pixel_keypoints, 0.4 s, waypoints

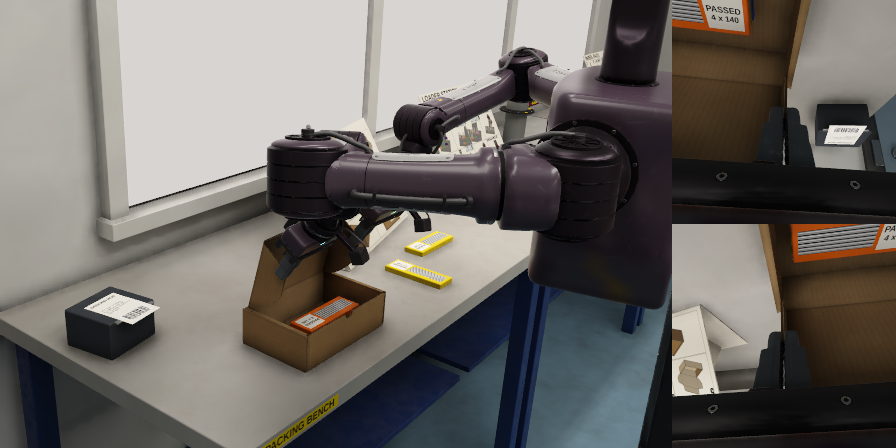R 42 26 1505, -48 62 62, -63 25 -74, 2. L -91 82 1343, -49 63 61, -59 27 -76, 2. Base. Camera 737, 4 -93 -36

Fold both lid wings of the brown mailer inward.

R569495494534537498526542495 L498547492454599494463590497 B500500500
